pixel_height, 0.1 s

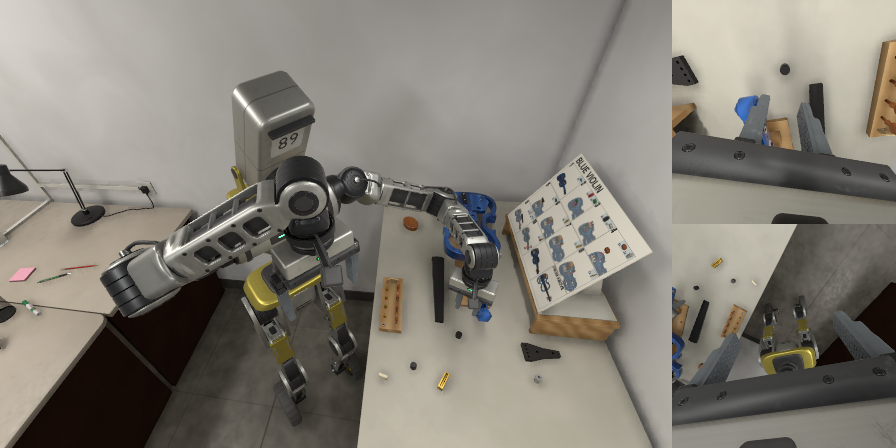R -62 436 329, 0 100 0, -83 0 -56, 110. L 290 804 528, 0 100 0, -83 0 56, 34. Base. Camera 931, -6 66 75, 100 9 0

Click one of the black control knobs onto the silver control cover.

R321291495 L464319087500512500500
